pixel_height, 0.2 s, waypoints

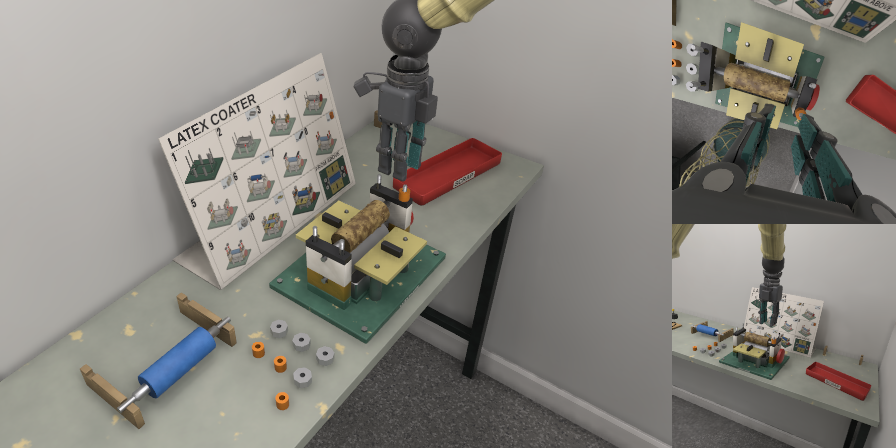R 108 559 851, -1 100 0, 60 0 80, 34. Base. Camera 792, 0 63 77, 100 0 0

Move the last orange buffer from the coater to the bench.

R407179174501498500500 B500500500
